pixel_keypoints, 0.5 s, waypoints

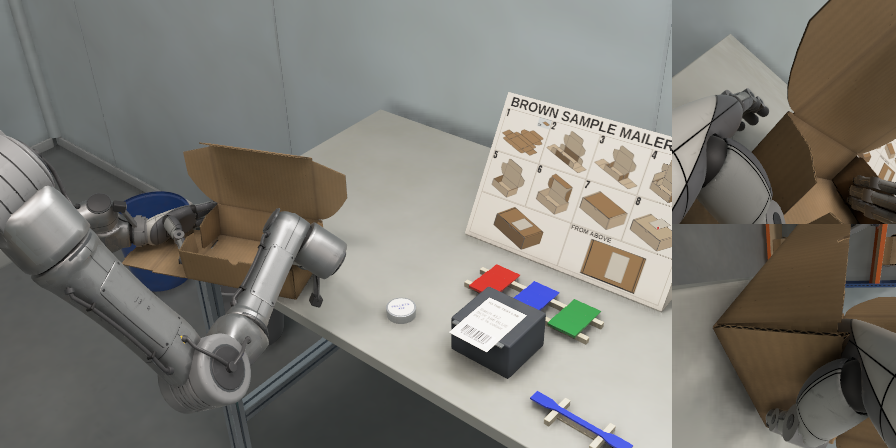R -47 67 1705, 39 13 91, -89 -22 41, 5, tips 17 40 133, 24 61 134, 7 62 135, -11 64 130. L -251 23 1780, 86 37 -35, -51 52 -69, 104, tips 6 39 115, 25 -143 112, 7 -142 112, -12 -143 108. Base. Camera 1846, -8 -82 -57

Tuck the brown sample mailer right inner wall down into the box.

R450549505480558505472554504t500507498i500498500m500497499r499500500 L334484500361539500397492500t500500500i500501501m500500500r500500501 B500500500
